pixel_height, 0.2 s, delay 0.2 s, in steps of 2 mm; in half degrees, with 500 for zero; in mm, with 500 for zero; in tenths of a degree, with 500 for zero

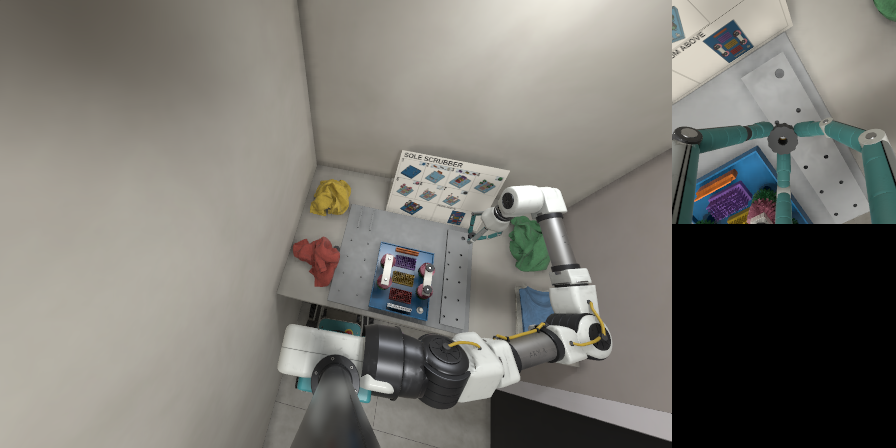R 516 956 367, 0 100 0, 26 0 -97, 24, tips 0 -19 198, 15 9 198, -16 9 198. Base. Camera 1913, -1 92 40, 100 1 0

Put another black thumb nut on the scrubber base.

R461238483499459501485t500518494i480484491m522485490 B500500500
